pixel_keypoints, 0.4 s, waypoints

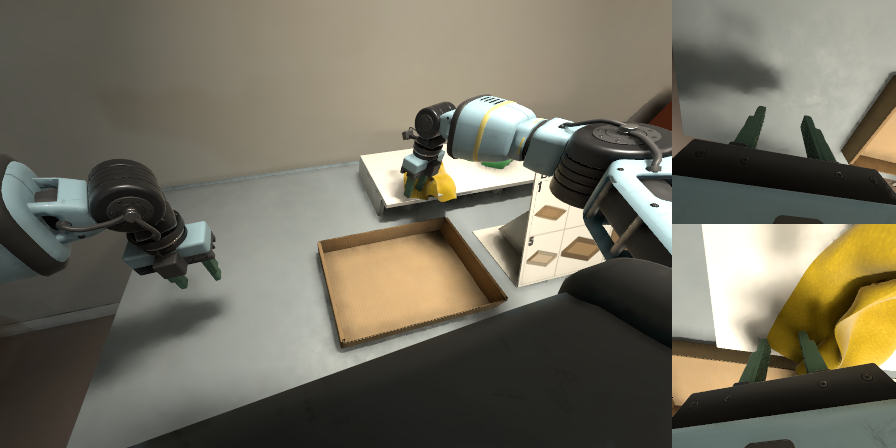R 231 -101 706, 0 66 75, 81 -44 39, 40. L -260 101 454, 0 66 75, 96 -22 19, 50. Base. Head -17 49. Camera 568, 0 -66 -75

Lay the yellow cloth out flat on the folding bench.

R586398507 L330520500 B500500500
